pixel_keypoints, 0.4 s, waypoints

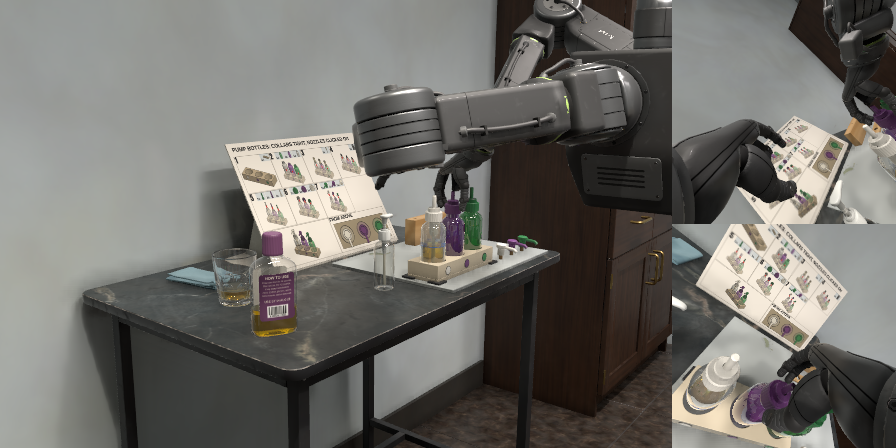R 238 -41 1428, 1 98 20, -55 -16 82, 43, tips 13 11 104, 20 66 106, 5 67 106, -8 36 50, -19 35 45. L 83 -87 1287, -7 62 78, 9 78 -62, 25, tips 6 -21 104, 17 -79 105, 5 -37 53, -9 -36 47, -18 -35 42. Base. Camera 397, -1 -98 -20

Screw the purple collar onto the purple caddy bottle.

R617381499632469516598469483t500500500i500501500m500500500r500499505l501498504 L552358500545444499542413502t500500500i500500500m500500500r500501500l500500500 B500500500
